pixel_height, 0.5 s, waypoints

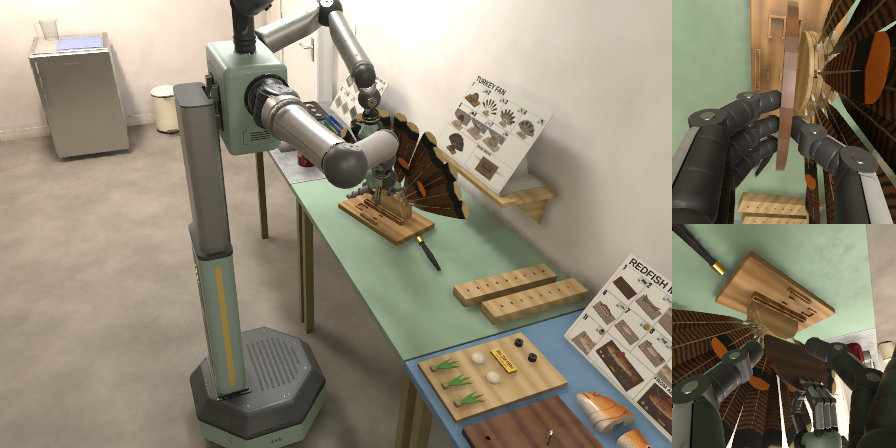R 155 846 1494, 7 81 58, -99 2 10, 36, tips 0 -28 145, 23 99 132, 0 26 147, -23 102 129. L 148 847 1742, 12 99 10, 77 -16 62, 3, tips 0 11 144, 23 -10 146, 0 -10 146, -23 -10 146. Base. Camera 1120, 1 54 84, 100 -1 0

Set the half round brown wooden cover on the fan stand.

R380191273500500500499t500501500i500503497m500500500r500499501 L379176191498500502497t500482491i500511495m500510495r500512495 B500500500
